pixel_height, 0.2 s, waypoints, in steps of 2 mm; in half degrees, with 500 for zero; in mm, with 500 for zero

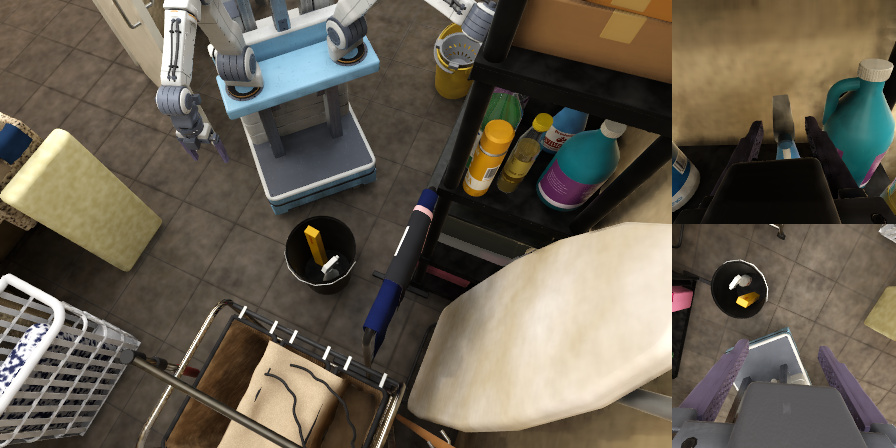R -436 1021 673, 0 100 0, -99 0 13, 80. L 477 788 699, 88 32 -35, -37 0 -93, 48. Camera 2014, -7 91 40, 100 8 0

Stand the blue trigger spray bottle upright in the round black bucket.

R209156496500500501500 L585081605500493499500
